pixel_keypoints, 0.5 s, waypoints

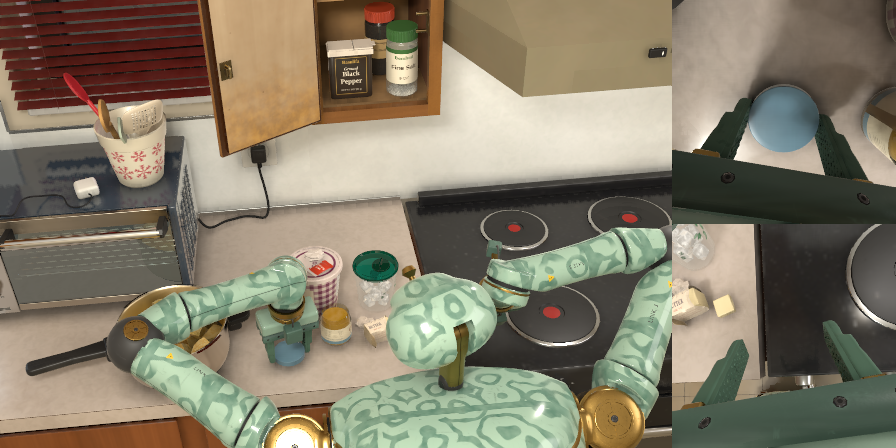R 264 167 1548, -9 34 94, 98 -16 15, 73. L -93 249 1627, -1 71 70, 93 -25 26, 61. Camera 1175, -4 -81 -59

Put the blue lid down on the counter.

R694589500653629498699616498 L450633502470683501435697503
